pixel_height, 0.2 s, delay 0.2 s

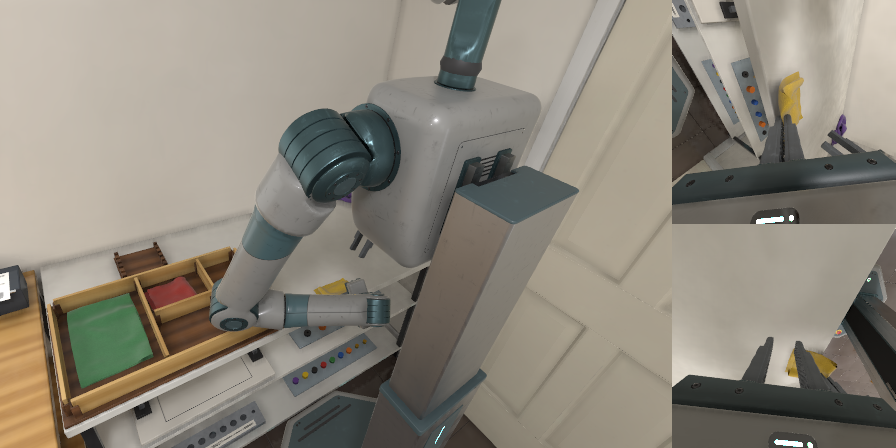R 175 790 1018, -33 91 -26, 60 -1 -80, 38. L 135 831 829, -18 63 76, -39 -75 53, 3. Base. Camera 855, 7 56 83, 99 -12 0

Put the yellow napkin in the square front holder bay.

R363243075489501516500 L345289048491500493499
